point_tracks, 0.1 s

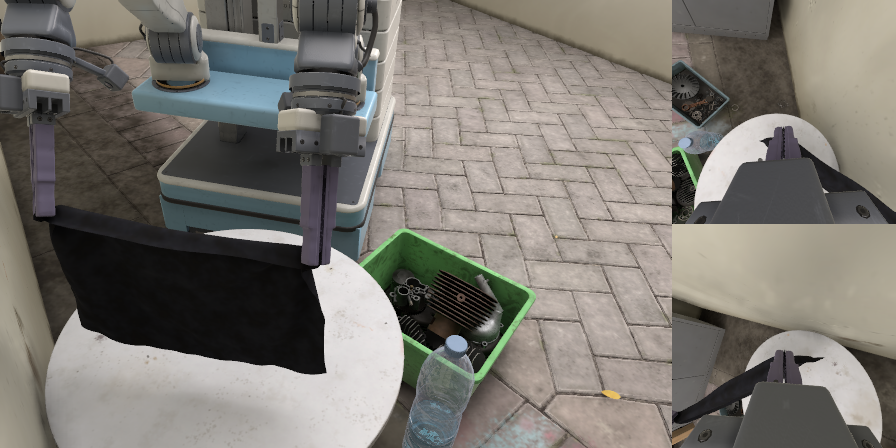R -321 -20 558, 0 100 5, -66 -4 75, 2. L -20 29 513, -6 99 10, -83 1 -56, 2. Camera 960, 4 -78 -62
0: (39.4, 93.9, 0.552)
1: (45.2, 204.6, 0.550)
2: (40.5, 204.3, 0.567)
10: (321.6, 131.1, 0.500)
11: (305.7, 252.0, 0.506)
12: (324.5, 251.0, 0.519)

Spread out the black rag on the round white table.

0: (45.7, 111.6, 0.566)
1: (52.9, 219.7, 0.569)
2: (48.2, 218.3, 0.585)
10: (321.9, 150.4, 0.515)
11: (307.7, 266.9, 0.526)
12: (323.9, 265.4, 0.537)
